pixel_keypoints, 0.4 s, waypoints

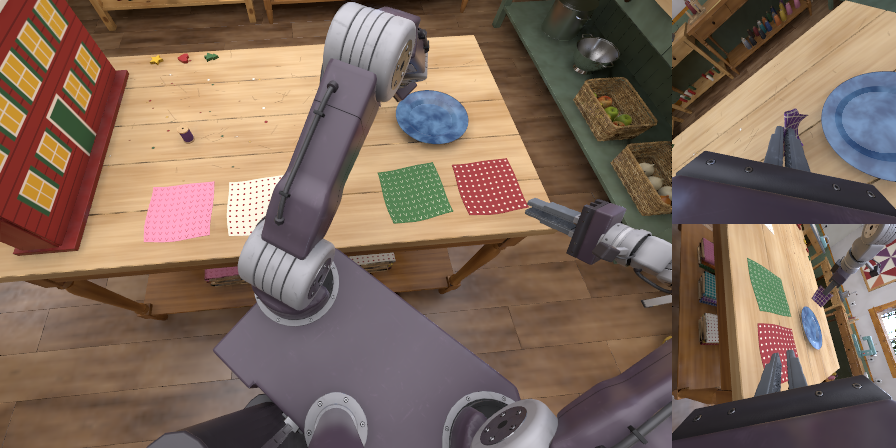R 438 -36 692, -47 -43 77, -9 -85 -52, 12. L 120 -375 837, -7 -28 96, 70 67 25, 6. Camera 698, 0 -44 -90

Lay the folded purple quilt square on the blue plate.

R756511500 L569280553558281536556272535
